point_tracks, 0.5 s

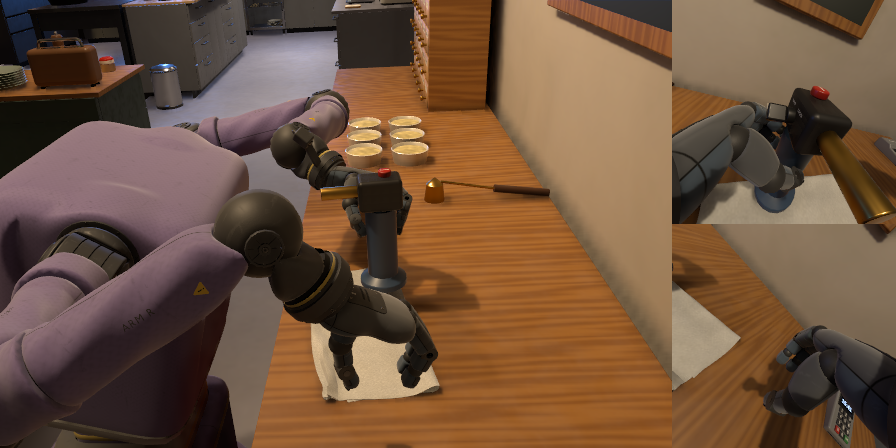R 43 145 572, 6 89 45, 99 -11 9, 40, tips 17 12 106, 26 68 107, 7 68 107. L 64 1 832, 20 84 -51, -98 14 -15, 37, tips 16 -12 106, 26 -65 107, 7 -65 107. Camera 509, -6 -89 -45
0: (375.2, 266.5, 0.518)
1: (348.3, 375.2, 0.569)
2: (408.4, 367.0, 0.575)
3: (0.017, 0.012, 0.106)
4: (0.026, 0.068, 0.107)
5: (0.007, 0.068, 0.107)
10: (360.8, 158.0, 0.893)
11: (360.2, 226.4, 0.827)
12: (398.9, 220.7, 0.836)
13: (0.016, -0.012, 0.106)
14: (0.026, -0.065, 0.107)
15: (0.007, -0.065, 0.107)

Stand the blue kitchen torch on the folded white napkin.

0: (375.1, 266.8, 0.518)
1: (348.1, 375.4, 0.570)
2: (408.2, 367.2, 0.575)
3: (0.017, 0.012, 0.105)
10: (349.6, 189.0, 0.861)
11: (350.5, 261.9, 0.796)
12: (380.8, 257.8, 0.801)
13: (0.021, -0.031, 0.103)
14: (0.026, -0.052, 0.103)
15: (0.007, -0.058, 0.105)
